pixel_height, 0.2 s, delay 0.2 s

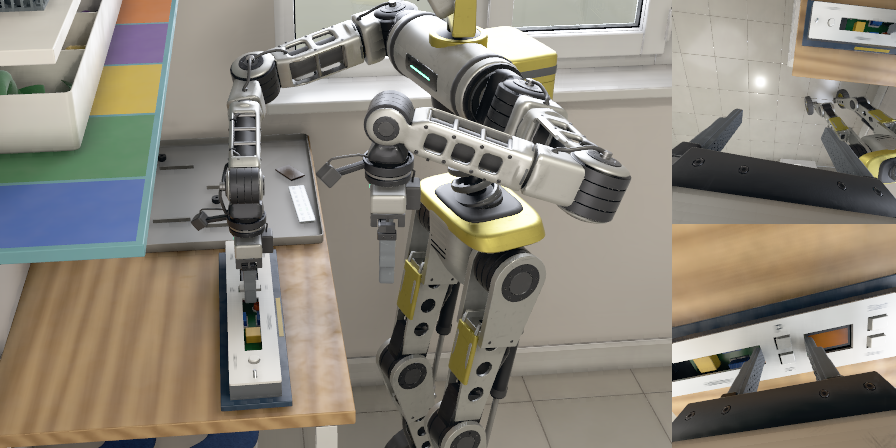R -163 1020 1518, -1 100 0, -11 0 99, 56. L 68 756 1212, 0 100 0, 4 0 100, 110. Base. Camera 1075, 0 51 86, 100 1 0

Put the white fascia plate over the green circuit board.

R249285055500500500515 L385251319 B500500500
